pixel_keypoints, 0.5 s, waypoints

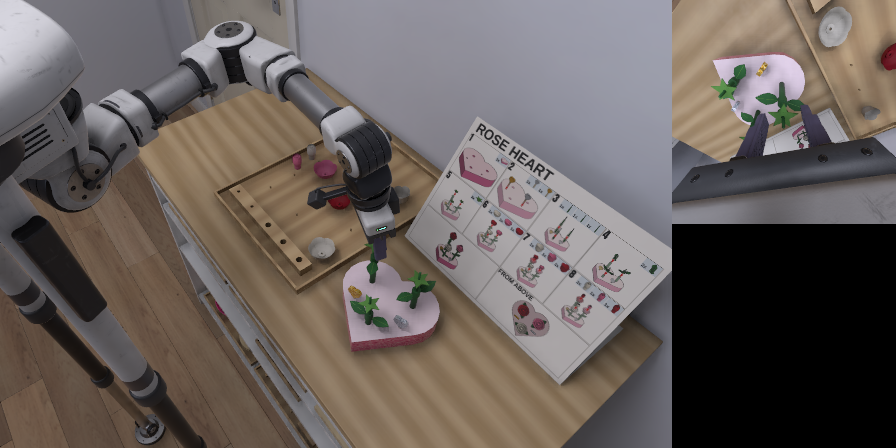R 70 32 883, 14 61 78, -27 -73 63, 46. Base. Camera 858, 0 -65 -76

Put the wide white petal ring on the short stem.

R521422471535515473523473474 B499499500
